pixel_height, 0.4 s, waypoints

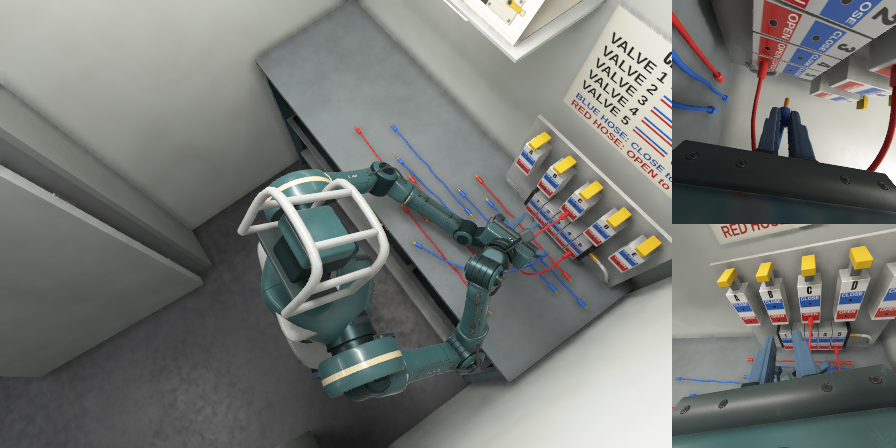R 320 1046 362, 62 44 65, 73 0 -69, 21. L 414 1286 350, 91 -14 -38, -11 -99 9, 11. Base. Camera 1393, -12 93 34, 99 12 0

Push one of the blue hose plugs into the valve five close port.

R526222347 L558254113490493501489
